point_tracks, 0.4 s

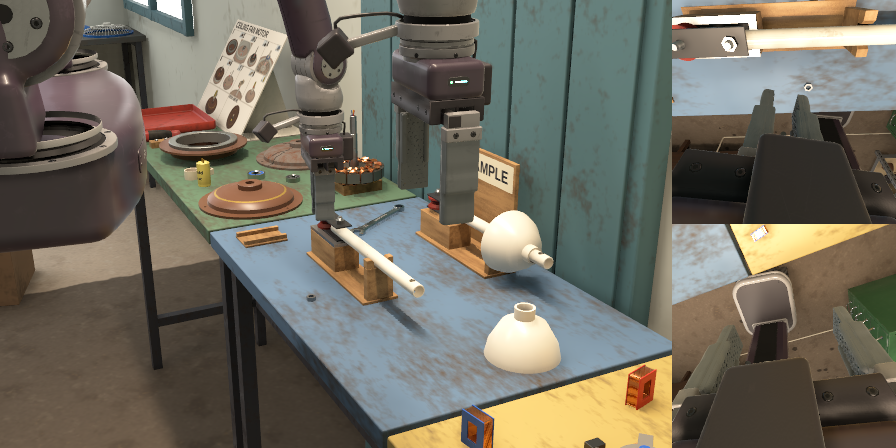R 88 -30 749, 2 94 35, 27 33 -91, 94. L -20 -23 1270, 2 94 34, 19 33 -92, 21. Camera 1368, -2 -94 -35
0: (435.4, 56.4, 0.707)
1: (410.2, 173.1, 0.800)
2: (457.9, 210.1, 0.697)
10: (320.0, 131.4, 1.229)
11: (324.5, 212.2, 1.251)
12: (319.7, 203.7, 1.289)

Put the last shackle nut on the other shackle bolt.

0: (435.0, 56.4, 0.707)
1: (410.0, 173.0, 0.800)
2: (457.7, 210.2, 0.697)
10: (309.1, 153.7, 1.200)
11: (318.1, 235.4, 1.224)
12: (305.7, 227.3, 1.258)
